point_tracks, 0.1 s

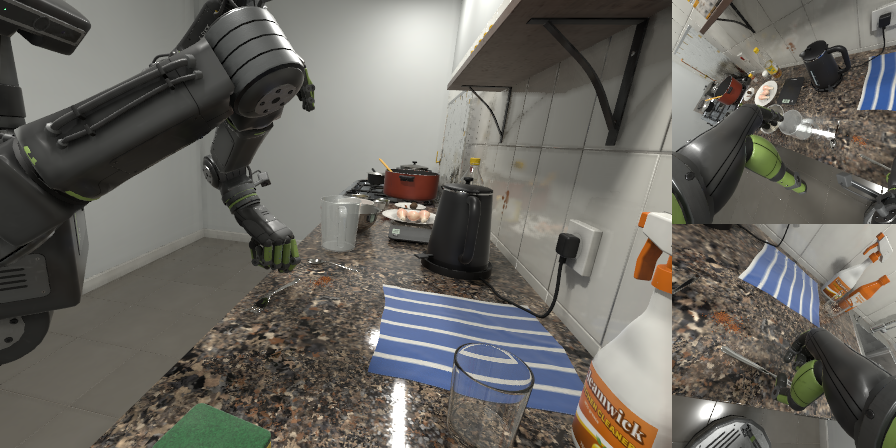R -123 97 650, -7 96 26, 91 16 -38, 9, tips 18 29 106, 18 63 108, 7 43 74, -10 41 66, -21 39 59. L -108 -271 732, -6 96 26, -83 9 -55, 96, tips 15 12 123, 21 -106 124, 4 -106 125, -13 -107 122, -28 -104 102. Camera 321, 6 -96 -26
0: (273.7, 212.9, 0.619)
1: (266.6, 270.4, 0.655)
2: (278.8, 273.6, 0.644)
3: (0.018, 0.029, 0.106)
4: (0.018, 0.063, 0.108)
5: (0.007, 0.043, 0.074)
6: (-0.010, 0.041, 0.066)
7: (-0.021, 0.039, 0.059)
10: (287.8, 41.7, 0.701)
11: (261.4, 98.3, 0.700)
12: (309.1, 104.2, 0.764)
13: (0.015, 0.012, 0.123)
14: (0.021, -0.106, 0.124)
15: (0.004, -0.106, 0.125)
16: (-0.013, -0.107, 0.122)
17: (-0.028, -0.104, 0.102)

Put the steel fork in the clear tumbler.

0: (273.7, 218.2, 0.623)
1: (266.8, 275.1, 0.659)
2: (278.7, 278.3, 0.648)
3: (0.017, 0.030, 0.106)
4: (0.017, 0.064, 0.108)
5: (0.006, 0.043, 0.074)
6: (-0.010, 0.040, 0.066)
7: (-0.021, 0.039, 0.060)
10: (287.8, 41.7, 0.701)
11: (261.5, 98.3, 0.700)
12: (309.1, 104.2, 0.764)
